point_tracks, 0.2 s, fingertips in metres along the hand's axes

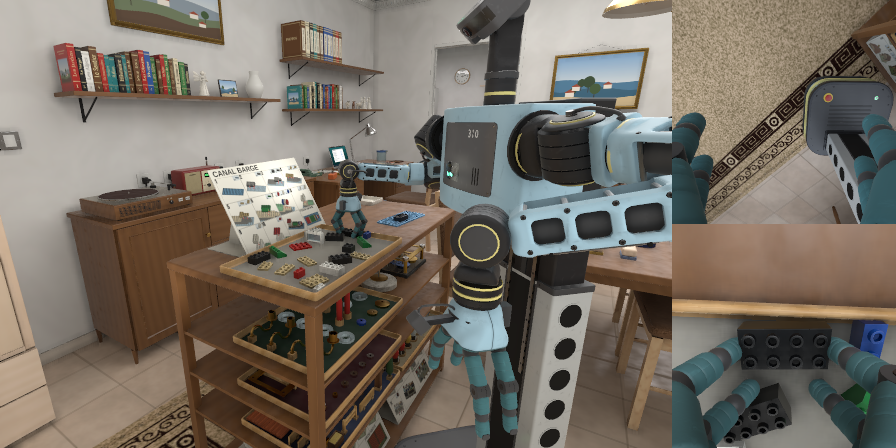R 45 29 1341, 2 96 28, 86 13 -49, 55, tips 19 -35 131, 19 36 131, -19 28 131, -19 -28 131. L 181 225 519, 2 96 27, -20 -26 94, 112, tips 19 66 131, 19 -66 131, -19 -66 131, -19 66 131. Base. Camera 421, -2 -96 -27
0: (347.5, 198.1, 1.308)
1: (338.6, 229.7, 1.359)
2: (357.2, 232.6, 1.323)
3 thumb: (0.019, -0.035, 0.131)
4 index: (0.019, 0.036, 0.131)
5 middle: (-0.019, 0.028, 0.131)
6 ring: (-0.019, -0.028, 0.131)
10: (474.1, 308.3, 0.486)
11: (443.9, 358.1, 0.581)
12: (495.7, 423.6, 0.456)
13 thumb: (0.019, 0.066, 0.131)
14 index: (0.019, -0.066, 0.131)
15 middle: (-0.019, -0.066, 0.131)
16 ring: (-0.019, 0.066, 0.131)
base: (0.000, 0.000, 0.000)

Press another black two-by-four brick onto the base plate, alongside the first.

0: (347.5, 197.3, 1.307)
1: (340.4, 229.3, 1.354)
2: (355.2, 231.6, 1.325)
3 thumb: (0.019, -0.030, 0.131)
4 index: (0.019, 0.030, 0.130)
5 middle: (-0.019, 0.029, 0.131)
6 ring: (-0.019, -0.029, 0.131)
10: (473.8, 308.1, 0.486)
11: (443.8, 357.9, 0.581)
12: (495.5, 423.4, 0.457)
